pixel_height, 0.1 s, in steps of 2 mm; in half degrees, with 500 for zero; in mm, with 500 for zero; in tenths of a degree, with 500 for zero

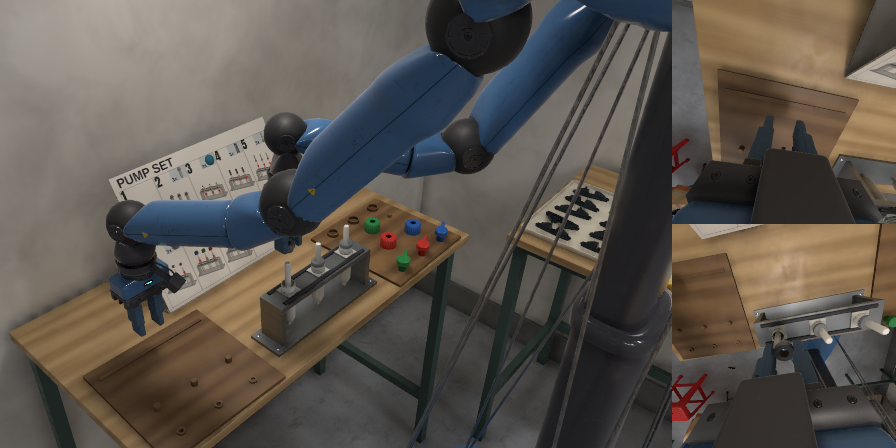R -73 702 994, 0 100 0, 65 0 76, 27. L -329 823 896, 0 100 0, 66 0 76, 30. Base. Camera 1710, 1 55 83, 100 -2 0

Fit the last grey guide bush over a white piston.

R287247502500500500494 L147321444500500500500 B500500500
